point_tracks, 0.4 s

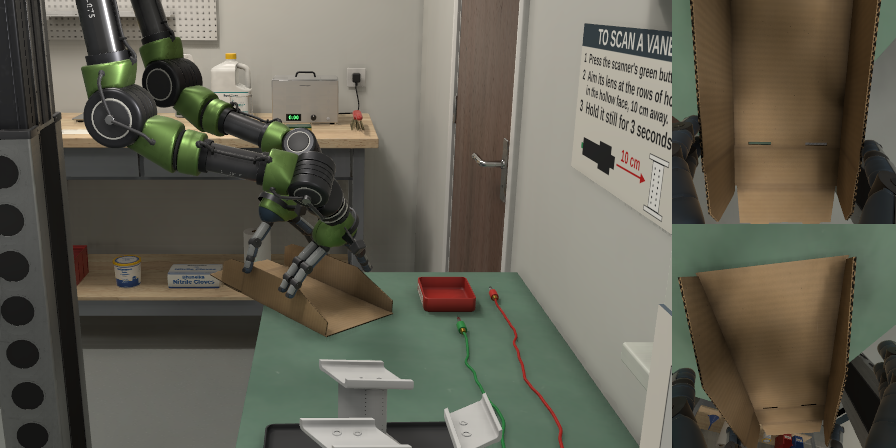R -15 112 1456, -13 90 42, -77 18 -61, 126, tips 0 -98 131, 12 97 132, -12 97 133. L -104 79 1578, 10 99 13, -81 16 -57, 126, tips 0 89 137, 12 -88 138, -12 -88 138. Base. Camera 1397, 0 -96 -28
0: (335.1, 225.1, 1.405)
1: (355.9, 273.4, 1.501)
2: (296.0, 290.5, 1.411)
3: (0.000, -0.098, 0.131)
4: (0.012, 0.097, 0.132)
5: (-0.012, 0.097, 0.133)
10: (278.1, 203.5, 1.563)
11: (253.8, 267.8, 1.536)
12: (313.7, 254.8, 1.619)
13: (0.000, 0.089, 0.137)
14: (0.012, -0.088, 0.138)
15: (-0.012, -0.088, 0.138)
base: (0.000, 0.000, 0.000)

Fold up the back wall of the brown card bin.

0: (334.0, 229.5, 1.408)
1: (355.0, 277.3, 1.503)
2: (295.1, 294.7, 1.414)
3: (0.000, -0.095, 0.132)
4: (0.012, 0.093, 0.134)
5: (-0.012, 0.093, 0.134)
10: (274.0, 188.5, 1.574)
11: (249.3, 251.7, 1.545)
12: (308.7, 240.7, 1.630)
13: (0.000, 0.087, 0.138)
14: (0.012, -0.087, 0.138)
15: (-0.012, -0.088, 0.139)
